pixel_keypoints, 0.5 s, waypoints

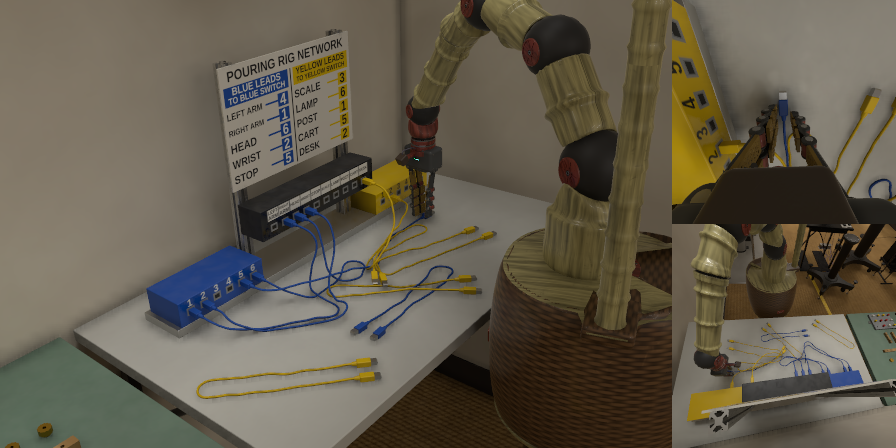R 236 -42 1930, 6 90 44, 70 28 -66, 21. Base. Camera 864, -6 -89 -44

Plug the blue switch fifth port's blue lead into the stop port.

R586420502580478503592484503 B500500500
